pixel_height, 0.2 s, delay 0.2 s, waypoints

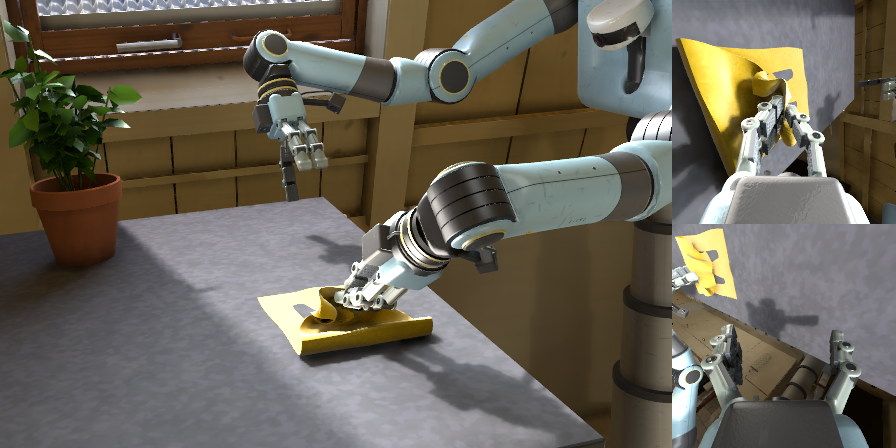R -64 293 1208, 22 82 -53, -31 58 76, 104. L 5 342 877, -49 60 63, 1 -72 69, 3. Camera 380, -1 28 96, 100 5 0

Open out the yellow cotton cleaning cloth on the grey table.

R303185086500500500500 L353287044504500497498
